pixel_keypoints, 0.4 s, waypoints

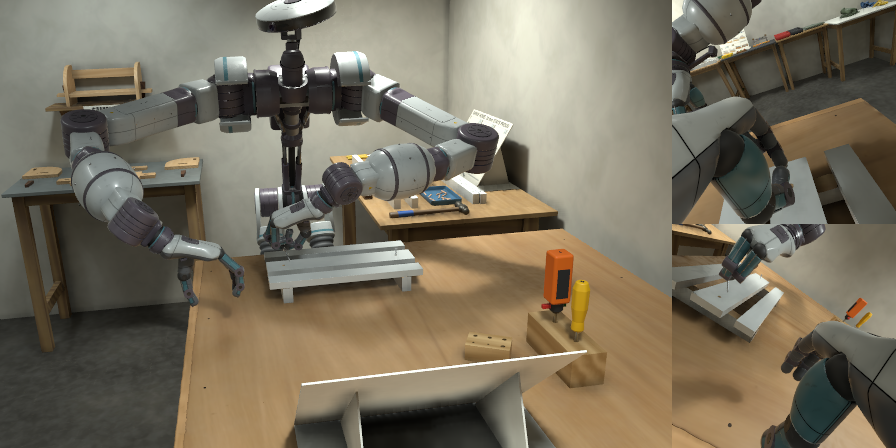R -285 161 1509, 22 91 34, 96 -26 8, 80, tips 22 7 153, 30 108 155, 6 108 155. L -139 70 1715, -17 84 52, 96 2 29, 0, tips 24 -48 133, 28 -67 136, 9 -56 79. Base. Camera 1496, -3 -95 -31

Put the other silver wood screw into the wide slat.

R363532500357610500400592500t500500500i500500500 L462486500450539501443537500t501498499i501506496m500500500 B500500500
